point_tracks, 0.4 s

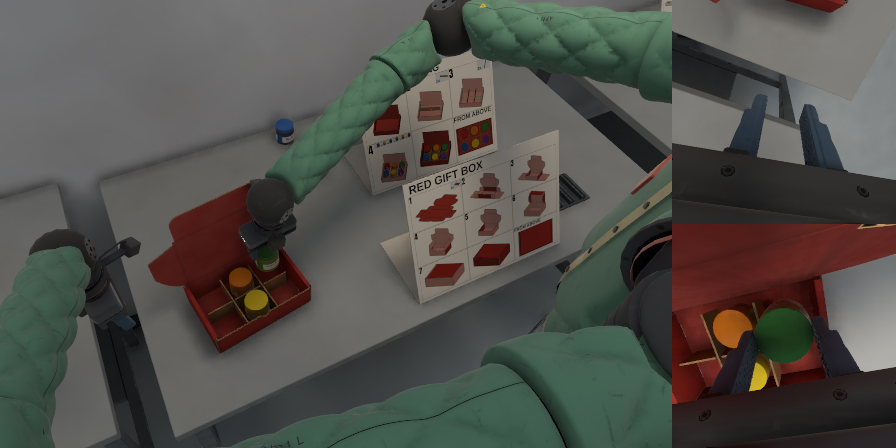R -154 53 1149, -16 45 88, 82 -44 37, 52. L -384 163 939, 8 54 84, 57 66 -48, 32. Base. Camera 1076, 4 -61 -80
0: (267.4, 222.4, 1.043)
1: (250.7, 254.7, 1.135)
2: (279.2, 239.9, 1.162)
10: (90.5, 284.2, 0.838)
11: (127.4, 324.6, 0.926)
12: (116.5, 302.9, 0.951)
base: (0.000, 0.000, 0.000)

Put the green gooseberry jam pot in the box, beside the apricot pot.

0: (267.3, 224.0, 1.046)
1: (252.7, 255.0, 1.140)
2: (277.2, 242.2, 1.163)
10: (90.3, 284.4, 0.838)
11: (127.3, 324.8, 0.926)
12: (116.4, 303.0, 0.952)
